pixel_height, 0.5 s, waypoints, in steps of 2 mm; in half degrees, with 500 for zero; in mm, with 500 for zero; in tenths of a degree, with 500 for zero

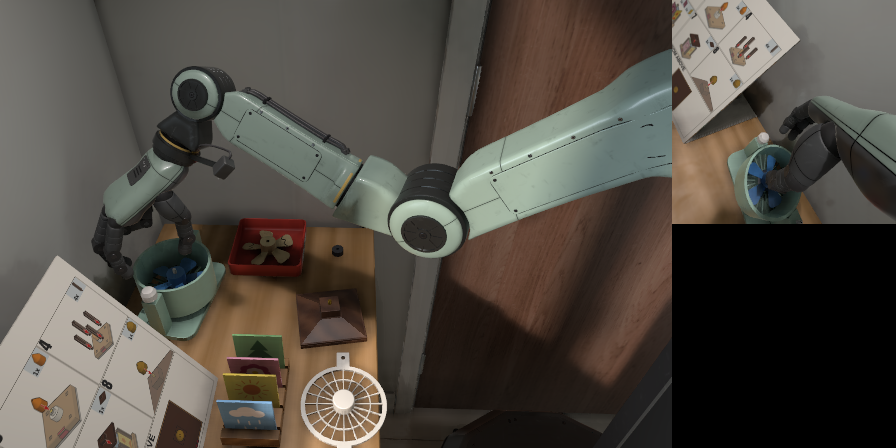R -279 531 548, 0 100 0, -89 0 -45, 69, tips 19 14 149, 31 103 150, 8 101 149, -13 49 79. Base. Camera 1426, 0 65 76, 100 0 0

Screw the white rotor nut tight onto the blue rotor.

R150261447500501500465t500517500i500479500m500479500r500500500 B500500500
